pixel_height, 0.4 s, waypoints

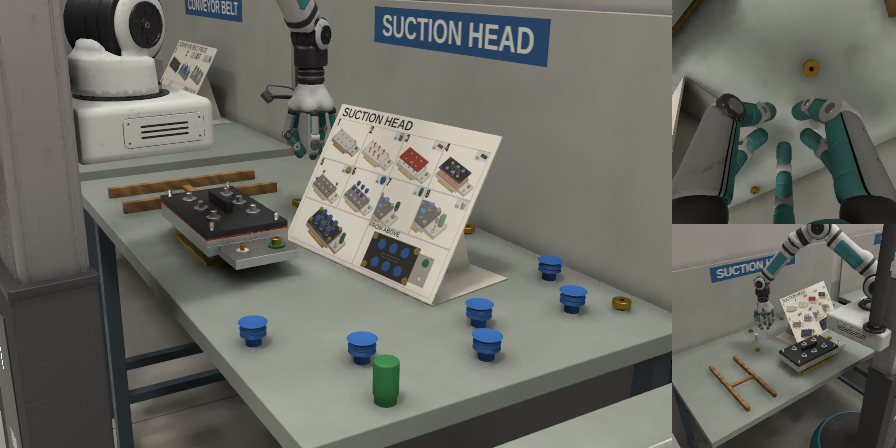R -55 380 1678, -1 100 -1, 88 1 48, 38, tips 0 -27 146, 26 -8 147, 16 22 146, -16 22 147, -25 -8 146. Base. Camera 526, 0 31 95, 100 0 0

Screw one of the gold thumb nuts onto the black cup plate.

R310150145500500500501t500499500i500500500m501500500r500500500l500500500 B565445500
